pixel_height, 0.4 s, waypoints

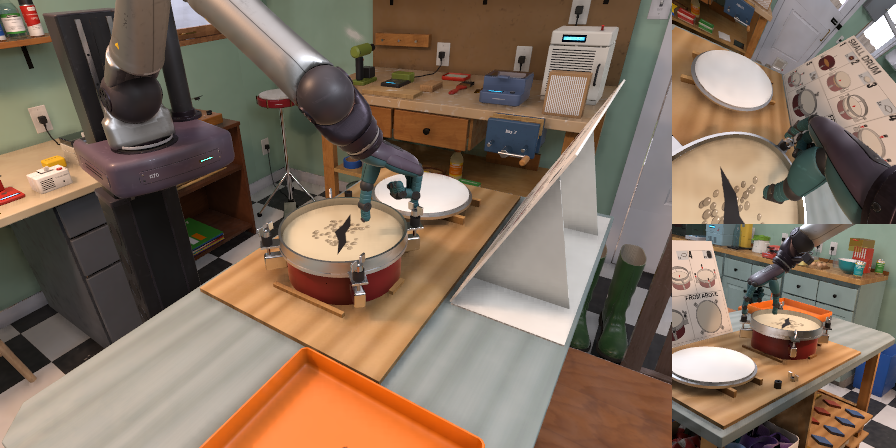R 76 350 655, 0 100 0, 91 0 41, 54, tips 15 -1 125, 15 94 125, 6 43 74, -10 40 66, -21 39 60. Base. Camera 469, -2 50 87, 100 5 0

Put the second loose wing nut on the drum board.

R399204122500500500501t499500500i500500500m500500499r500500499l500500500 B500500500
